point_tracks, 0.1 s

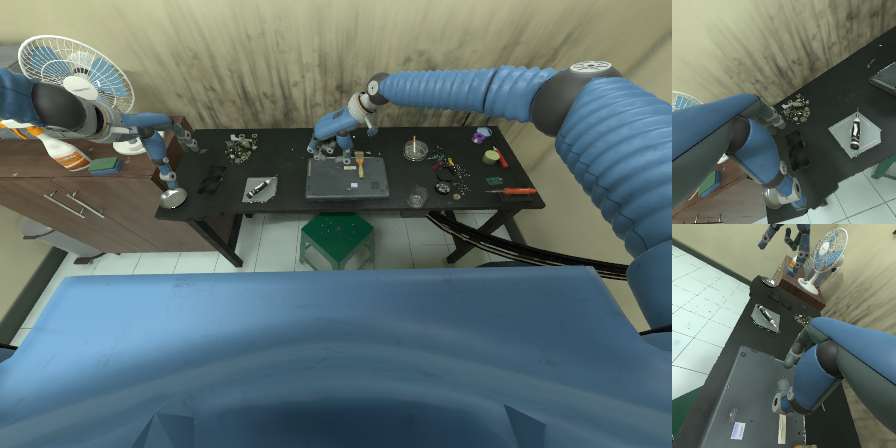R -19 -248 877, -1 51 86, -98 -19 10, 15, tips 29 46 176, 31 103 179, 11 70 120, -19 64 107. L -511 -200 737, 0 52 86, 2 86 -52, 146, tips 26 11 198, 42 -161 200, 11 -161 200, -18 -64 106. Camera 1487, 0 -51 -86
0: (329.7, 133.8, 0.774)
1: (334.4, 160.5, 0.876)
2: (325.8, 159.1, 0.879)
3: (0.029, 0.046, 0.176)
4: (0.031, 0.103, 0.179)
5: (0.011, 0.070, 0.120)
6: (-0.019, 0.064, 0.107)
10: (154.4, 130.4, 0.635)
11: (170.6, 181.3, 0.695)
12: (187.8, 145.1, 0.780)
13: (0.026, 0.011, 0.198)
14: (0.042, -0.161, 0.200)
15: (0.011, -0.161, 0.200)
16: (-0.018, -0.064, 0.106)

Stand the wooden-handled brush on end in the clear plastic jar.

0: (337.7, 132.7, 0.778)
1: (341.7, 159.4, 0.880)
2: (333.0, 158.3, 0.883)
3: (0.029, 0.047, 0.176)
10: (154.4, 130.4, 0.635)
11: (170.5, 181.2, 0.695)
12: (187.7, 145.0, 0.780)
13: (0.026, 0.010, 0.198)
